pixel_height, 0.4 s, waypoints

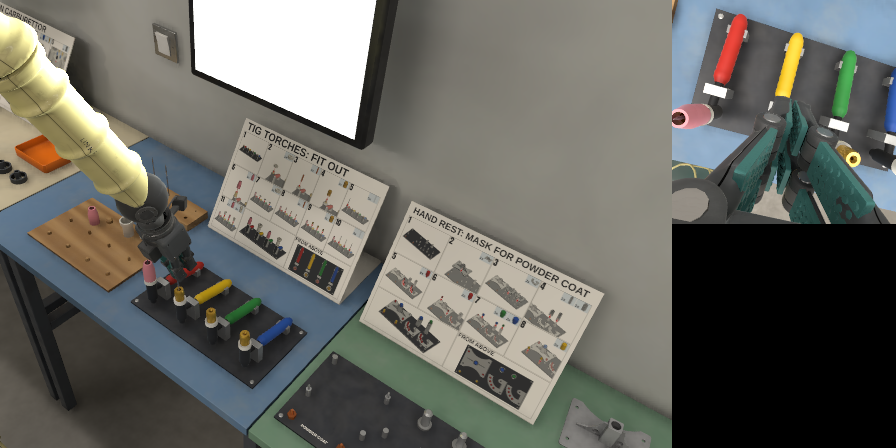R -227 856 842, 18 95 25, 82 0 -58, 2. Base. Camera 1026, 6 64 76, 100 -10 0

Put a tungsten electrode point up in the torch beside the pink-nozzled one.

R182267166500500500498 B500500500
